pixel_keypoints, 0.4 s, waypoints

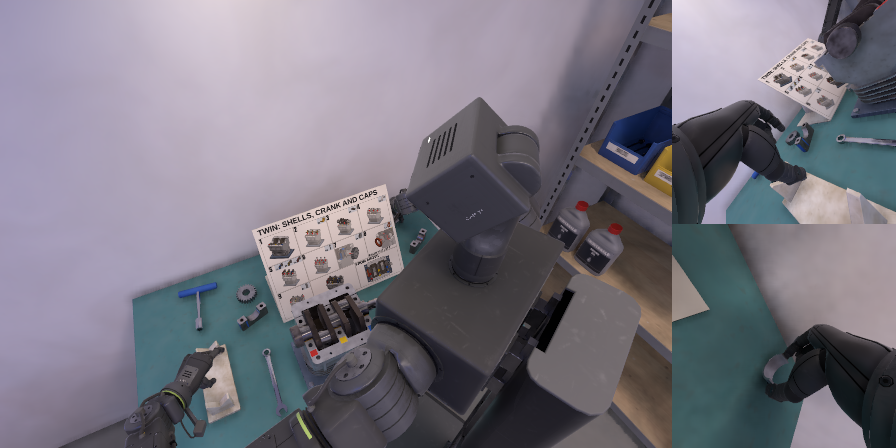R 224 -28 1343, 33 51 80, -55 -58 60, 24, tips 13 13 104, 12 63 105, 5 37 56, -8 34 50, -18 33 45. L -284 338 866, 18 25 95, -22 95 -21, 39, tips 12 -4 104, 13 -74 106, 5 -37 62, -8 -33 55, -18 -33 50. Base. Camera 976, -4 -70 -72

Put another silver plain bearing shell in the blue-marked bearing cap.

R555454496564486499558480493t500513498i501488498m500501497r500501498l500501499 L353719500377726501385692499t500500500i500500500m500500500r500500500l501500499 B500500500
